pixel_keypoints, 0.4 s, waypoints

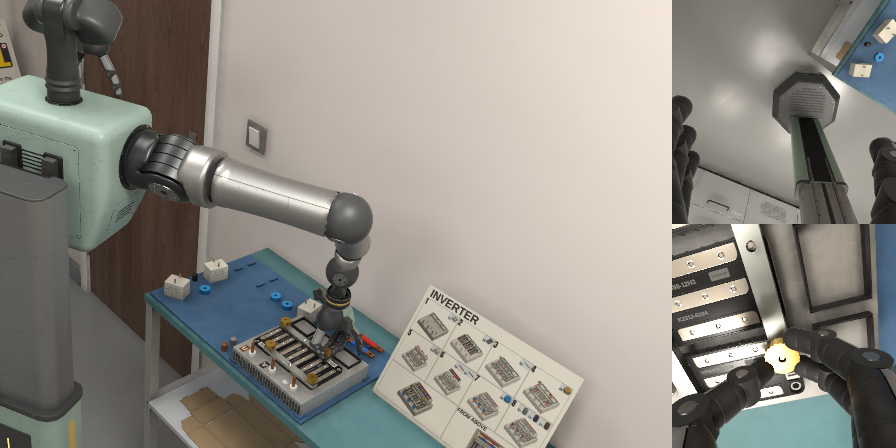R -17 312 1804, -14 87 48, 81 -18 56, 12, tips 0 -16 144, 23 9 145, 0 14 146, -23 78 145. L -614 -350 1864, -14 86 49, 94 28 -22, 126, tips 0 76 145, 23 -74 147, 0 -74 147, -23 -74 147. Base. Camera 1239, 14 -86 -49

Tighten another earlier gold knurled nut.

R499629500486692499499685501t500499500i500501500m500501500r500500500 L256221500 B500500500
